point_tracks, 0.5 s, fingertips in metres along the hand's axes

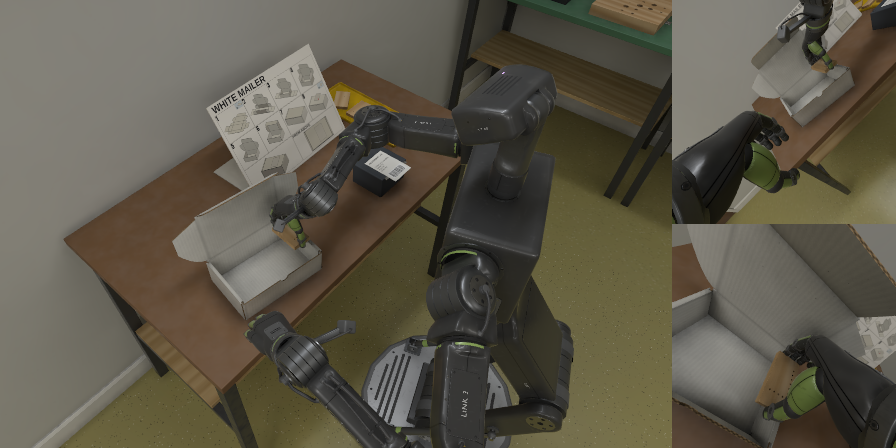R -119 21 1316, 1 65 76, -70 -54 47, 83, tips 15 -2 125, 21 96 125, 4 96 125, -13 96 122, -27 92 108. L -115 240 1039, -9 53 84, 55 73 -40, 46, tips 15 -16 124, 21 -77 125, 4 -77 125, -13 -78 121, -27 -79 109. Base. Camera 1984, 0 -65 -76
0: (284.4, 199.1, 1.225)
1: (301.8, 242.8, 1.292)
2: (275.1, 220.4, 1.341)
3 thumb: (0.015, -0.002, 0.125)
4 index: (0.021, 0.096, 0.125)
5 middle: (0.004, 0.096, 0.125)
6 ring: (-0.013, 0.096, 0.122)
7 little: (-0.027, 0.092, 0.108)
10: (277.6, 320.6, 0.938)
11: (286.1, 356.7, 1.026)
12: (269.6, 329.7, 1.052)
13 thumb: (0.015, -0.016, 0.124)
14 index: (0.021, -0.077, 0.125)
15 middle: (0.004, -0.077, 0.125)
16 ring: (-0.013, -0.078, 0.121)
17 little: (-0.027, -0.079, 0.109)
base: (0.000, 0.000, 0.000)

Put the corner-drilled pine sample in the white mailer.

0: (272.2, 232.7, 1.266)
1: (286.6, 272.5, 1.335)
2: (266.6, 251.8, 1.379)
3 thumb: (0.016, 0.029, 0.125)
4 index: (0.021, 0.079, 0.126)
5 middle: (0.004, 0.086, 0.125)
6 ring: (-0.012, 0.092, 0.122)
7 little: (-0.027, 0.093, 0.109)
10: (277.7, 320.5, 0.938)
11: (286.1, 356.6, 1.026)
12: (269.6, 329.5, 1.052)
